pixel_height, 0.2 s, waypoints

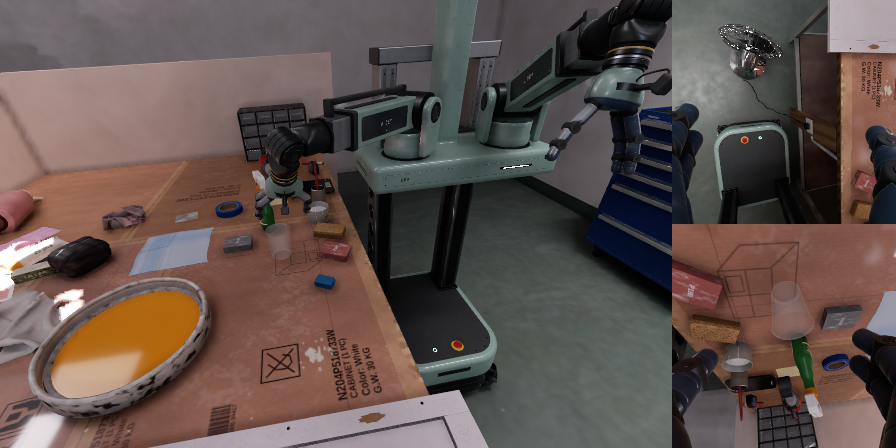R -161 373 716, -20 84 50, -97 -10 -22, 106, tips 0 -62 145, 12 61 146, -12 61 146. L 448 200 528, -21 94 -26, -97 -24 -6, 126, tips 0 75 145, 12 -74 147, -12 -74 147. Camera 601, -3 51 86, 100 5 0

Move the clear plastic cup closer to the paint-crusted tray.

R280216189518492498501t500500500i500500501m500500501 L588159401
